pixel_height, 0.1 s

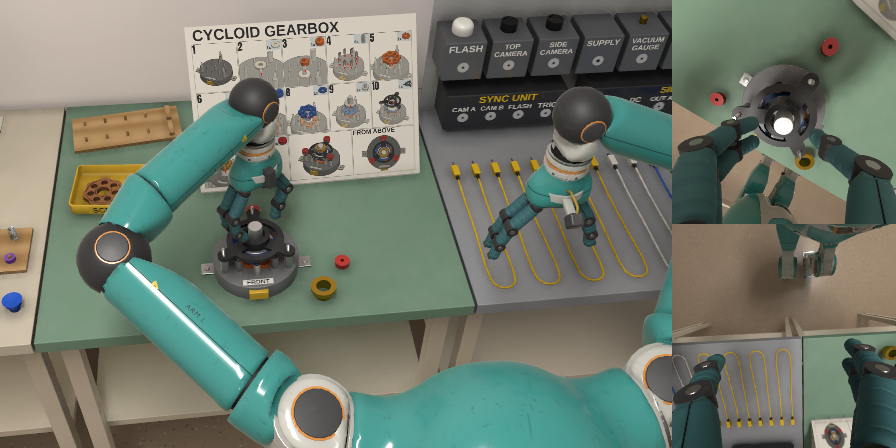R 333 875 817, 0 100 0, -99 0 -13, 126, tips 0 -75 146, 12 74 147, -12 74 147. L -92 967 933, -1 100 -3, 77 3 64, 54, tips 0 36 145, 12 -36 147, -12 -35 147. Base. Camera 1081, 3 72 69, 100 -4 0

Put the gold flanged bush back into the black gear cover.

R541241205 L279222128501480500501t500501500i500499500m500499500 B500500500
